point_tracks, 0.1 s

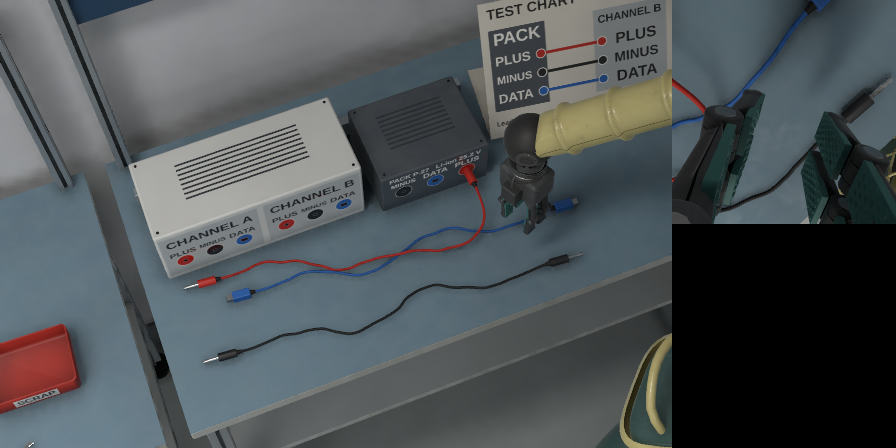R 338 -22 2019, 10 50 86, 69 59 -42, 39. Camera 1850, -7 -51 -85
0: (525.9, 175.0, 1.915)
1: (510.2, 201.0, 2.031)
2: (535.4, 220.2, 2.006)

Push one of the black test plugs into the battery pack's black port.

0: (537.3, 185.7, 1.911)
1: (524.6, 209.1, 2.028)
2: (544.2, 232.7, 2.000)
